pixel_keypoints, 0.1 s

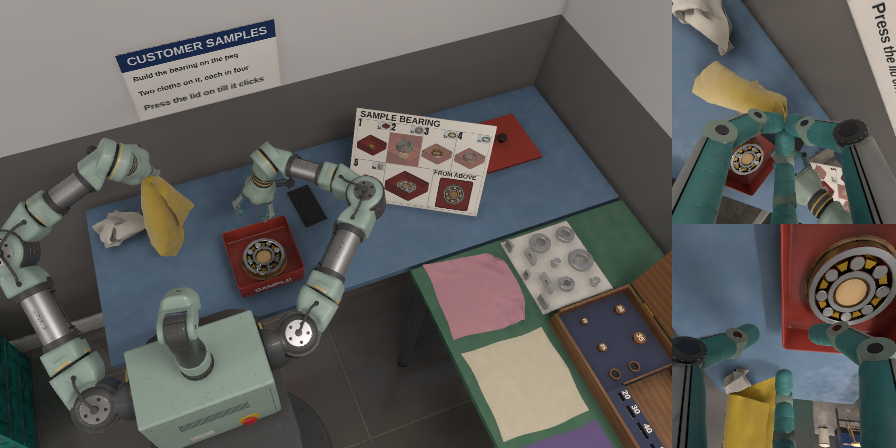R -240 -42 1687, -28 52 81, -15 81 -57, 50, tips 0 -33 146, 29 17 147, -29 17 147. L -481 -140 1459, -4 -3 100, -17 -99 -3, 1, tips 0 9 143, 9 -4 143, -6 -3 143. Base. Camera 1560, 1 -54 -84

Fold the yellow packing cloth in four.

R426441500415459497411492494t500500500i500500500m500500500 L292411496306407496307424496t500489493i481509487m518509487 B500500500
